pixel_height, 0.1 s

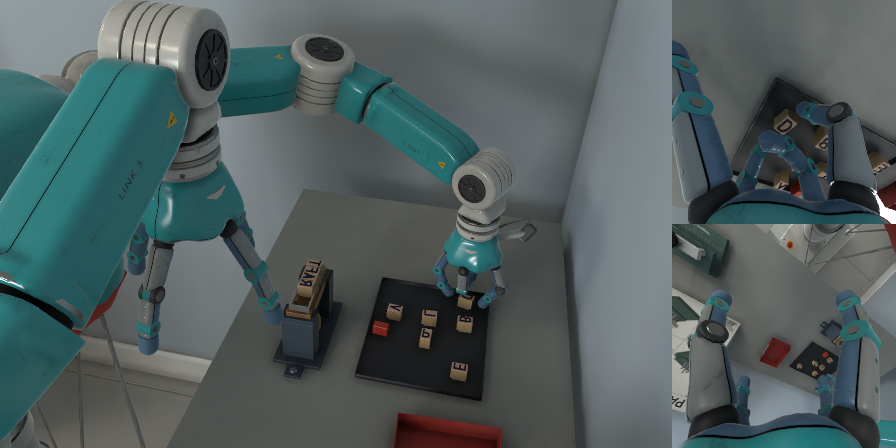R -117 380 435, 0 100 0, 44 0 90, 126, tips 0 -73 123, 72 0 123, 0 72 123, -72 0 123. L 205 682 761, 0 100 0, 87 0 -49, 40, tips 0 27 123, 99 0 106, 0 -27 123, 17 0 87. Camera 704, 0 58 81, 100 0 0

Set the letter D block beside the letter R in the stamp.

L465295022500500500486t500488500i499500499m500511500r500500500
